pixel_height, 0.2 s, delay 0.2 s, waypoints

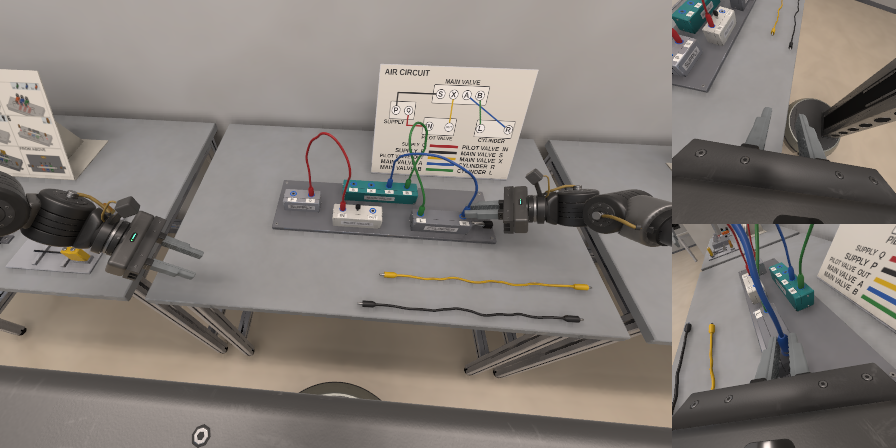R 340 576 454, -84 44 31, 34 0 94, 14. L -280 503 265, 77 64 -6, -7 0 -100, 34. Base. Head 5 54. Camera 657, 0 81 58, 100 0 0

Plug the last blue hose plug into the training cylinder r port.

R467214061499500500487 L191263153500500500500 B500500500
